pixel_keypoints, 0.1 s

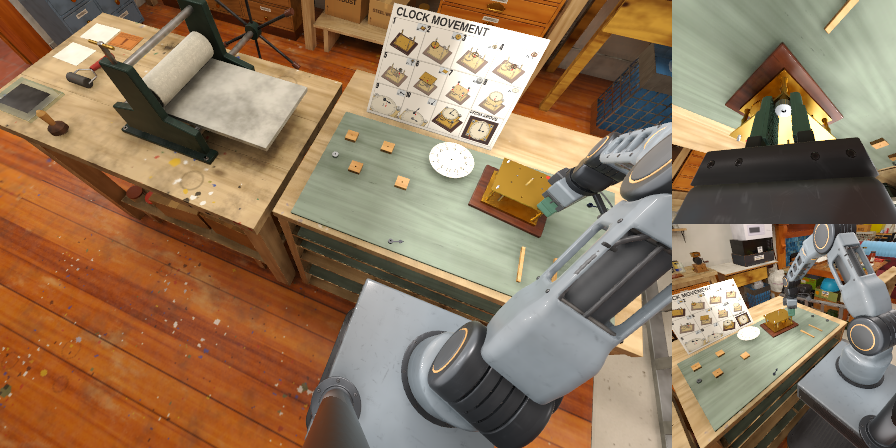R 528 -44 717, 0 44 90, -89 40 -20, 18. Base. Camera 729, 0 -44 -90

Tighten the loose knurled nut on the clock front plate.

R749431499716473494708473505 B500500500
